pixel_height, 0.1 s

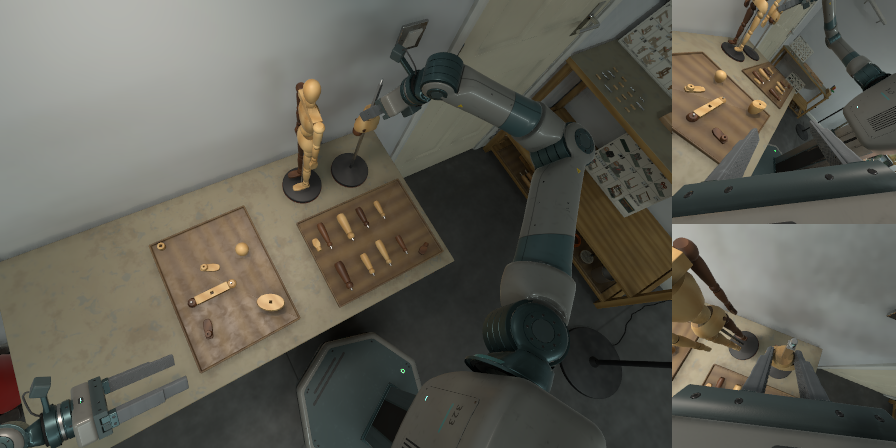R 195 706 589, -32 88 35, 75 0 67, 38. L -224 793 -46, 83 39 40, 53 -76 -37, 94. Base. Camera 1028, 13 93 35, 99 -14 0

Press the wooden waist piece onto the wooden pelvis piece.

R370111320500500499515 L173371235 B500500500
